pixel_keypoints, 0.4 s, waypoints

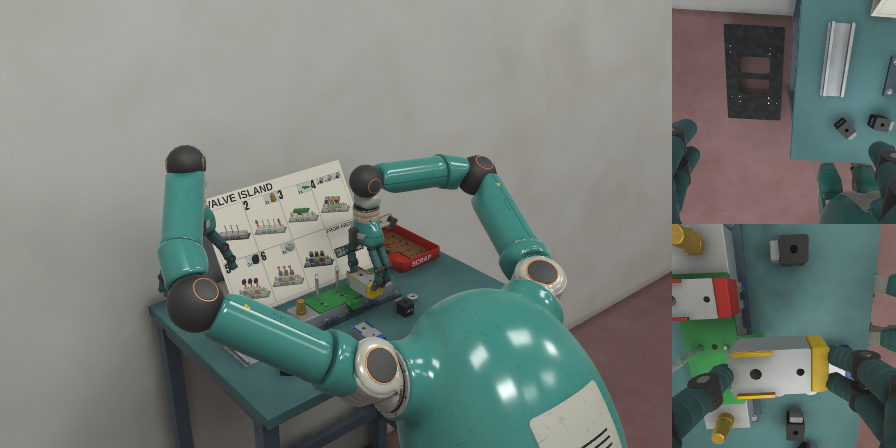R 71 119 1747, 3 90 43, 61 32 -72, 70, tips 0 -47 146, 12 40 147, -12 40 146. L -270 101 1514, 3 90 44, 79 -29 54, 126, tips 0 75 145, 12 -74 147, -12 -74 147. Base. Camera 1007, -3 -90 -44

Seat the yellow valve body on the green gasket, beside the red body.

R506466520497528516518544523t500530495i500477496m500477496 L357493500 B500500500
